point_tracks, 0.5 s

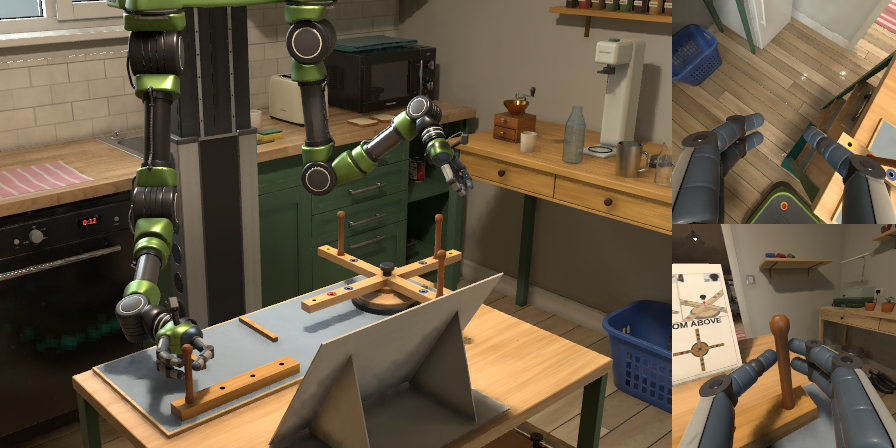R -270 258 1478, 30 33 -90, -95 10 -29, 12, tips 0 -16 145, 12 13 147, -12 14 146. L 339 -93 2160, 54 83 11, -31 32 -90, 43, tips 0 31 146, 12 -30 146, -12 -30 147. Base. Camera 847, 0 -94 -34
0: (177.8, 335.2, 1.586)
1: (195.1, 363.6, 1.483)
2: (177.3, 366.2, 1.474)
3: (0.000, -0.016, 0.145)
4: (0.012, 0.013, 0.147)
5: (-0.012, 0.014, 0.146)
10: (438.8, 149.9, 2.146)
11: (460.7, 191.4, 2.131)
12: (464.7, 184.6, 2.188)
13: (0.000, 0.031, 0.146)
14: (0.012, -0.030, 0.146)
15: (-0.012, -0.030, 0.147)
base: (0.000, 0.000, 0.000)

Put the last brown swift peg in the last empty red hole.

0: (177.3, 330.2, 1.582)
1: (191.3, 358.7, 1.477)
2: (180.1, 360.3, 1.472)
3: (0.000, -0.008, 0.143)
4: (0.012, 0.006, 0.145)
5: (-0.012, 0.010, 0.145)
10: (438.8, 149.9, 2.146)
11: (460.7, 191.4, 2.131)
12: (464.7, 184.6, 2.189)
